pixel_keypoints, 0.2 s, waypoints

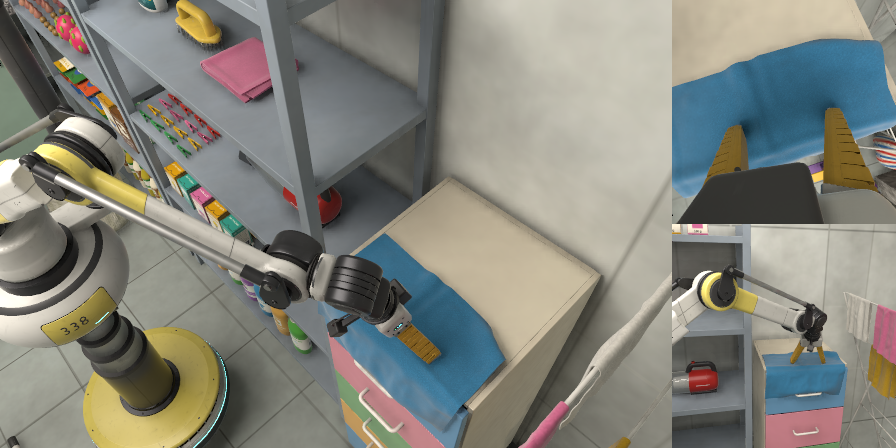R 135 189 995, 42 39 82, 53 63 -57, 111. Camera 1927, -8 -63 -78

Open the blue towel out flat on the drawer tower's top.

R554629500556616498598691501
